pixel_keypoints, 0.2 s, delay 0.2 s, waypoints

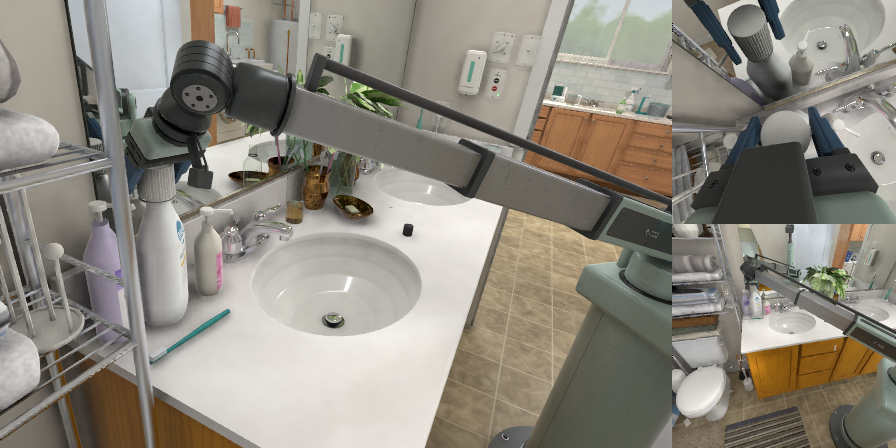R -288 -71 632, -59 47 65, 60 -29 75, 67. Camera 480, 11 -90 -43

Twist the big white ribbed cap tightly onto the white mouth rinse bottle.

R361347580304447475318418495
